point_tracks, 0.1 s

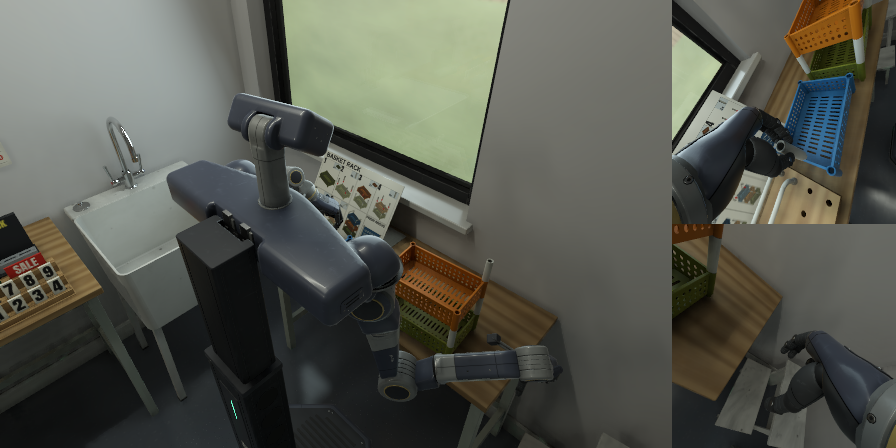R 493 399 1101, 3 79 62, 72 -45 54, 76, tips 15 1 125, 24 92 126, 6 92 125, -10 40 66, -21 39 59. L -23 15 1501, 4 78 62, -100 4 1, 12, tips 15 -34 124, 24 -60 125, 6 -61 125, -10 -43 56, -22 -42 51. Base. Camera 1138, -3 -79 -62
0: (539.6, 350.5, 1.027)
1: (518.1, 391.0, 1.075)
2: (535.8, 367.1, 1.126)
3: (0.015, 0.001, 0.125)
4: (0.024, 0.092, 0.126)
5: (0.006, 0.092, 0.125)
6: (-0.010, 0.040, 0.066)
7: (-0.021, 0.039, 0.059)
10: (326.9, 199.1, 1.427)
11: (324.0, 227.4, 1.501)
12: (333.0, 227.0, 1.501)
13: (0.015, -0.034, 0.124)
14: (0.024, -0.060, 0.125)
15: (0.006, -0.061, 0.125)
16: (-0.010, -0.043, 0.056)
17: (-0.022, -0.042, 0.051)
base: (0.000, 0.000, 0.000)

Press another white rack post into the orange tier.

0: (539.5, 350.5, 1.027)
1: (518.0, 391.0, 1.075)
2: (535.8, 367.1, 1.126)
6: (-0.010, 0.041, 0.067)
7: (-0.021, 0.039, 0.060)
10: (335.7, 200.3, 1.386)
11: (334.2, 229.4, 1.460)
12: (340.1, 229.3, 1.459)
13: (0.016, -0.046, 0.120)
14: (0.022, -0.054, 0.123)
15: (0.006, -0.055, 0.123)
17: (-0.021, -0.042, 0.051)
